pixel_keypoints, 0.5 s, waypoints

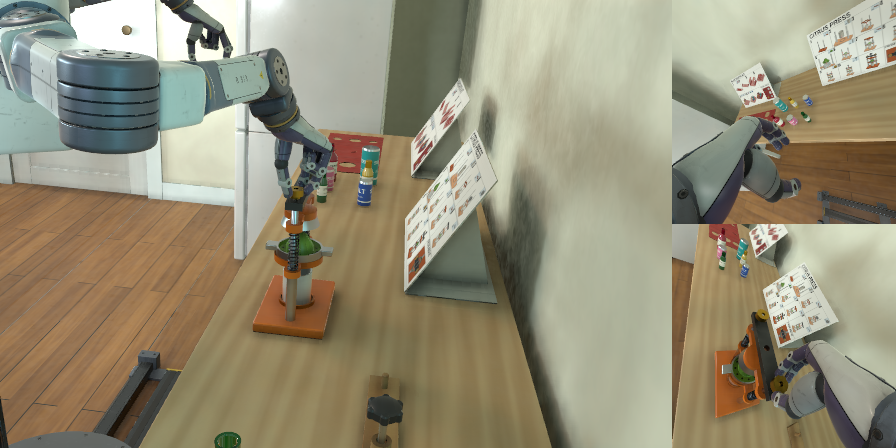R -66 -61 1091, -10 92 38, 71 -20 67, 19, tips 14 29 124, 24 63 126, 5 62 124, -10 43 56, -22 42 51. L -309 -392 1573, -6 92 38, -90 11 -42, 52, tips 15 -13 124, 24 -80 125, 7 -80 125, -10 -40 66, -21 -39 60. Base. Camera 636, 7 -92 -38

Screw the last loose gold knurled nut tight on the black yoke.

R464341499453443515466446487t505522493i498486496m500492497r500500500l500500500 L372181500356258499388258501t500500500i500500500m500500500r500500500l500500500 B500500500
